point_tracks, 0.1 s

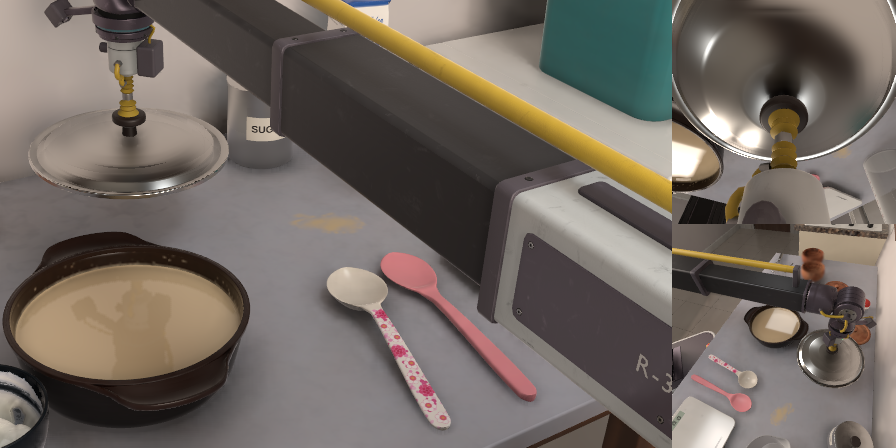R -246 -132 1234, -5 86 50, 20 -48 85, 0. Camera 675, 5 -86 -50
0: (122.4, 13.5, 1.174)
1: (124.1, 114.5, 1.225)
2: (130.4, 107.9, 1.242)

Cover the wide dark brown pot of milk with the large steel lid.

0: (121.7, 13.8, 1.164)
1: (123.4, 115.6, 1.216)
2: (129.8, 108.9, 1.233)
